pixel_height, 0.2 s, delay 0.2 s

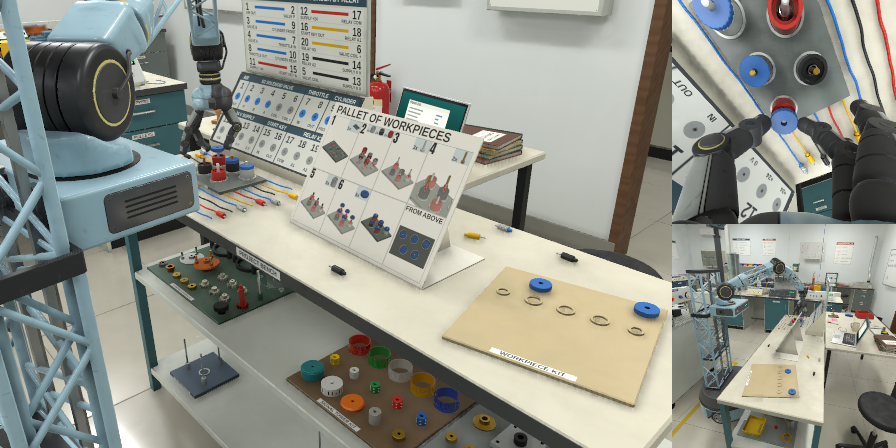R -353 485 1678, 1 100 0, -99 1 -13, 34, tips 0 -29 176, 30 95 176, 0 28 178, -30 95 176. Base. Camera 566, 0 41 91, 100 1 0

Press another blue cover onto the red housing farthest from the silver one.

R217145073500500500485t500506499i500500500m500491498r500500500 B500500500
